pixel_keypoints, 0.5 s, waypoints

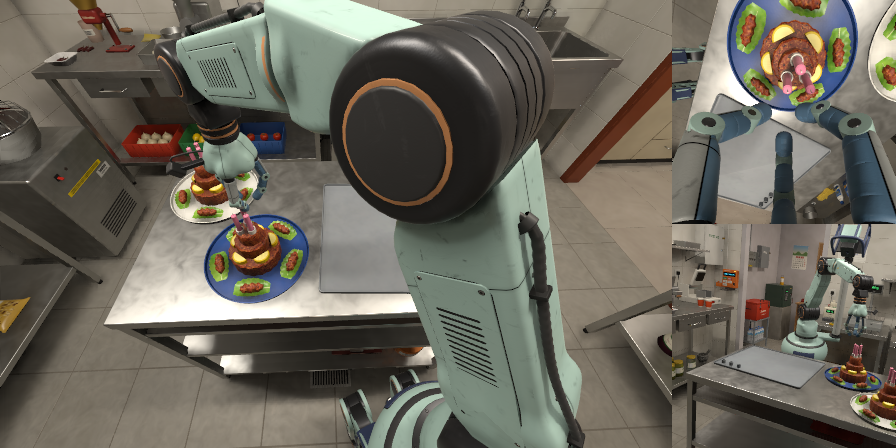R -190 -55 552, 0 62 78, -4 -78 62, 26, tips 0 -22 146, 18 10 147, -18 10 147. Base. Head -20 52. Camera 1497, 0 -62 -78

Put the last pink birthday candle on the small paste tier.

R449373410455502349460413494t500440500i552530500m448530500 B500500500
